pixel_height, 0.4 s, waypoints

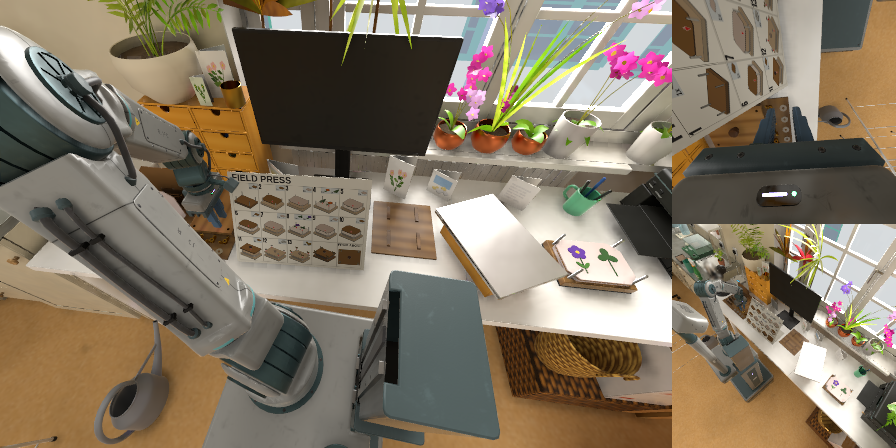R -316 554 441, 0 100 0, -13 0 -99, 24. Base. Head -80 53. Camera 775, 0 80 61, 100 0 0

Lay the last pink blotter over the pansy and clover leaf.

R218218220 B577500500
